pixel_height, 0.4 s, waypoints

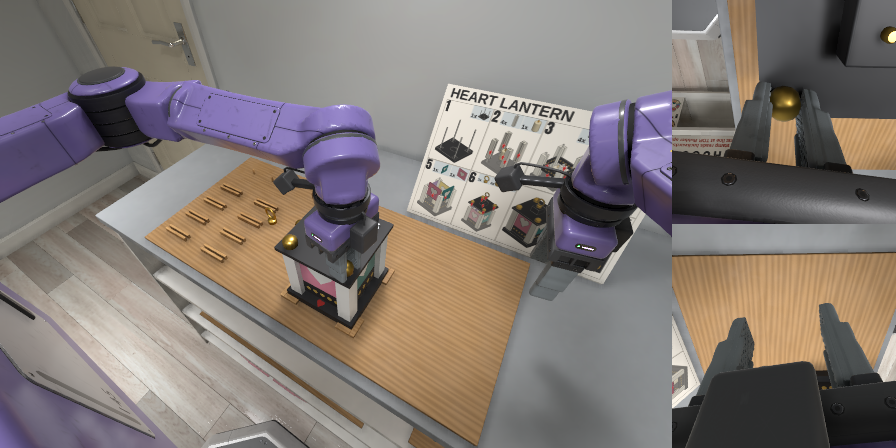R 272 389 264, 0 100 0, -39 0 -92, 56. L -6 404 295, 0 100 0, 67 0 74, 23. Base. Camera 580, -4 73 69, 100 5 0

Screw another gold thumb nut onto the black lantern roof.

R543271191 L344265175501618500477 B500500500
